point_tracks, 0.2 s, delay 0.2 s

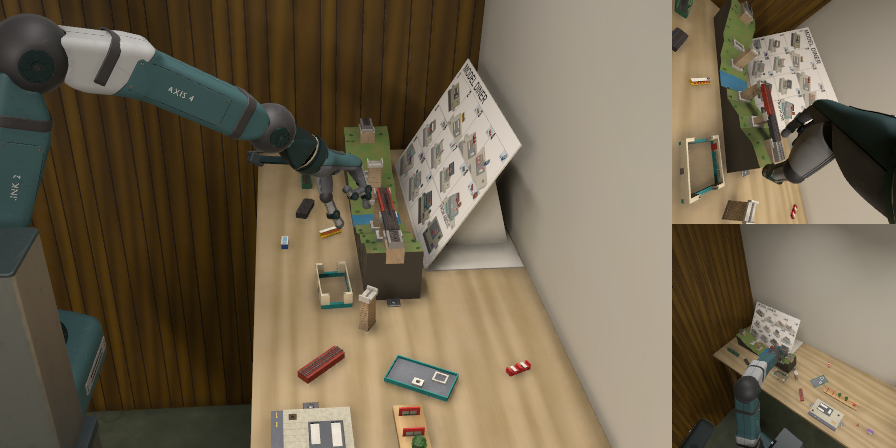R 28 -22 1324, 28 87 41, 69 -48 54, 34, tips 15 13 124, 15 80 125, 7 44 74. Base. Camera 867, 1 -84 -54
0: (331.7, 146.6, 1.275)
1: (340.8, 217.5, 1.310)
2: (362.1, 202.7, 1.339)
3: (0.015, 0.013, 0.124)
4: (0.015, 0.080, 0.125)
5: (0.007, 0.044, 0.074)
base: (0.000, 0.000, 0.000)

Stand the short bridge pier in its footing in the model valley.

0: (329.6, 185.5, 1.256)
1: (344.0, 258.8, 1.270)
2: (363.9, 244.2, 1.305)
4: (0.015, 0.081, 0.125)
